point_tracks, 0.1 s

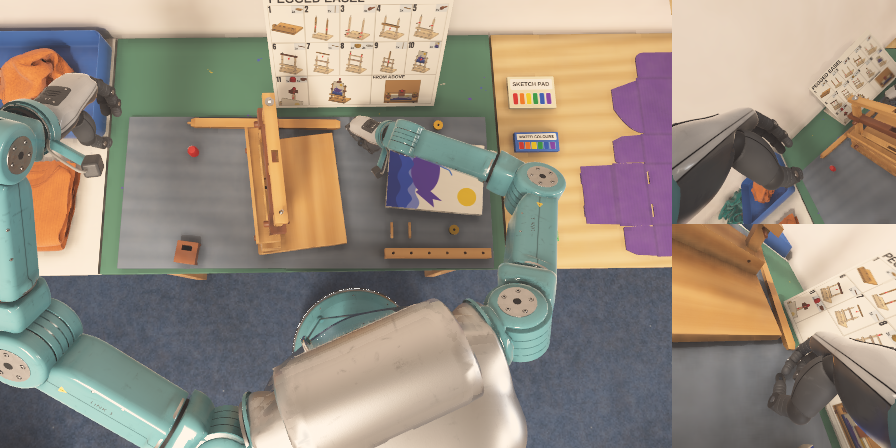R 66 -211 1190, 0 18 98, -71 -70 12, 5, tips 18 32 107, 19 60 108, 6 44 71. L -339 -147 680, -1 18 98, -5 98 -18, 33, tips 15 -23 125, 24 -70 125, 7 -71 126. Base. Camera 1154, 0 -18 -98
0: (363.5, 123.5, 1.072)
1: (364.0, 144.8, 1.189)
2: (357.2, 138.4, 1.192)
3: (0.018, 0.032, 0.107)
4: (0.019, 0.060, 0.108)
5: (0.006, 0.044, 0.071)
10: (58.5, 85.7, 0.562)
11: (103.5, 140.7, 0.676)
12: (108.3, 107.1, 0.685)
13: (0.015, -0.023, 0.125)
14: (0.024, -0.070, 0.125)
15: (0.007, -0.071, 0.126)
base: (0.000, 0.000, 0.000)

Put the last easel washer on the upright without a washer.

0: (363.7, 122.0, 1.064)
1: (363.7, 143.0, 1.180)
2: (357.9, 137.6, 1.183)
3: (0.018, 0.034, 0.105)
4: (0.019, 0.057, 0.106)
5: (0.006, 0.044, 0.069)
10: (58.6, 85.7, 0.562)
11: (103.5, 140.8, 0.676)
12: (108.4, 106.9, 0.685)
13: (0.016, -0.023, 0.125)
14: (0.024, -0.071, 0.125)
